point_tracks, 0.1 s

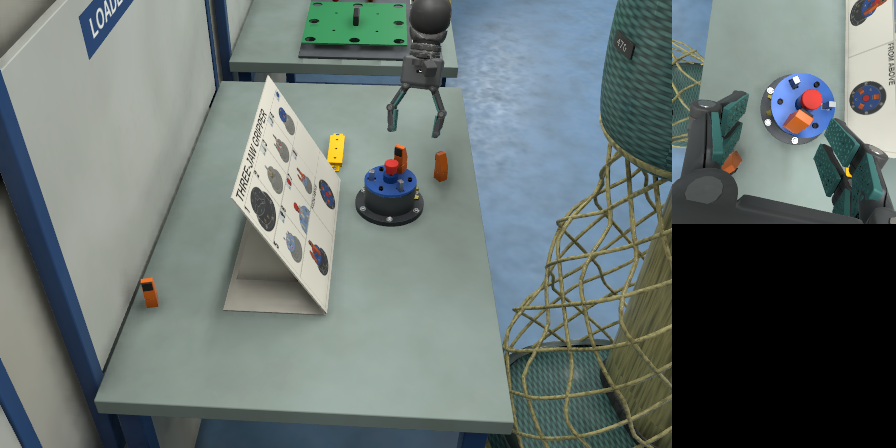R 165 -201 1469, -12 97 22, -97 -16 20, 80. Base. Camera 944, 0 -77 -63
0: (421.6, 69.4, 1.442)
1: (437.0, 130.7, 1.459)
2: (389.9, 124.2, 1.479)
base: (0.000, 0.000, 0.000)

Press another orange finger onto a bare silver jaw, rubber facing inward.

0: (424.2, 66.1, 1.454)
1: (446.1, 124.3, 1.479)
2: (398.7, 124.0, 1.481)
base: (0.000, 0.000, -0.001)
